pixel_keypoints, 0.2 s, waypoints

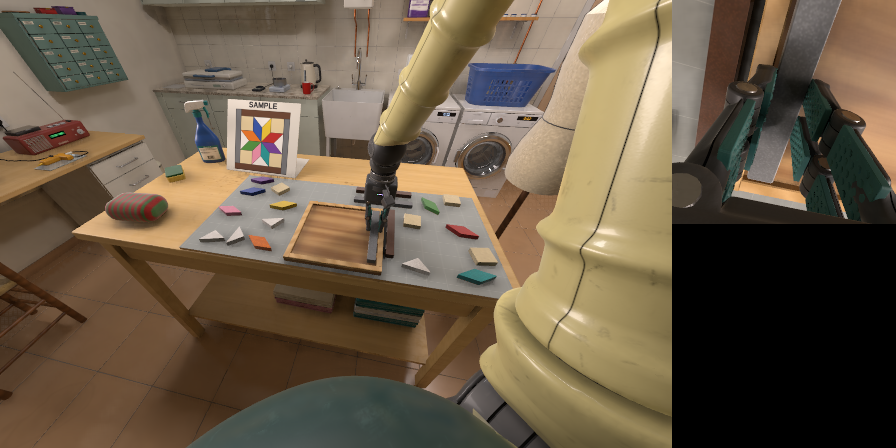R 118 -6 674, 0 75 66, -98 -13 14, 23. Base. Head -22 41. Camera 1361, 0 -75 -66

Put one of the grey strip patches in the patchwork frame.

R543449506544500506533498504 B500500500
